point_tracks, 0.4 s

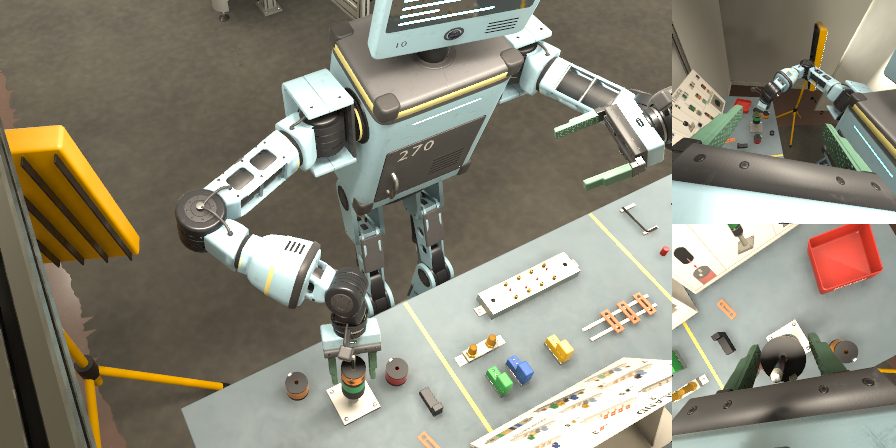R 35 303 1295, 7 85 52, -99 13 -7, 66. L 402 -113 1074, -91 36 18, -19 -78 59, 110. Base. Camera 1376, -2 -59 -80
0: (348.9, 327.5, 1.233)
1: (373.4, 370.3, 1.298)
2: (331.4, 376.3, 1.291)
10: (646.8, 127.6, 1.053)
11: (559.4, 128.6, 1.113)
12: (591.8, 184.4, 1.036)
base: (0.000, 0.000, 0.000)

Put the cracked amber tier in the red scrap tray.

0: (348.9, 327.2, 1.233)
1: (363.7, 371.6, 1.296)
2: (341.3, 374.8, 1.293)
10: (646.9, 127.3, 1.053)
11: (559.5, 128.3, 1.113)
12: (591.9, 184.1, 1.035)
